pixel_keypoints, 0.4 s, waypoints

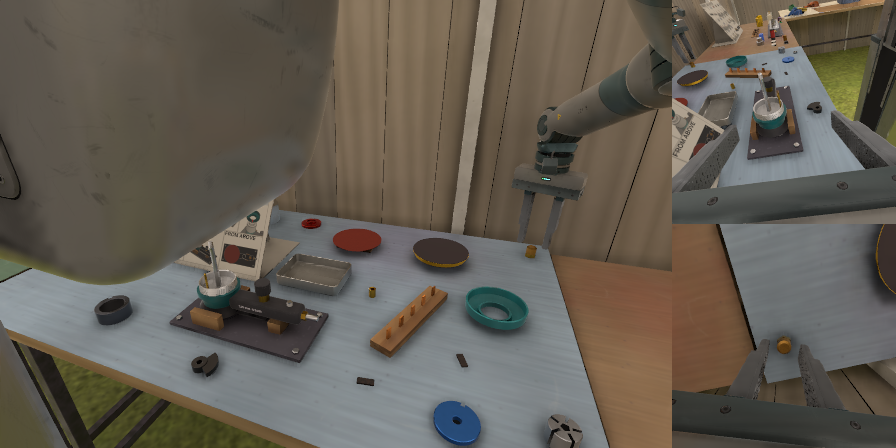R 458 36 820, 2 91 42, -73 -27 62, 41. L -342 49 632, 85 50 -16, -39 40 -83, 128. Base. Camera 431, -2 -91 -42

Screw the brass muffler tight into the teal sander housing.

R705463513706540515682530509 L259490501 B501501500
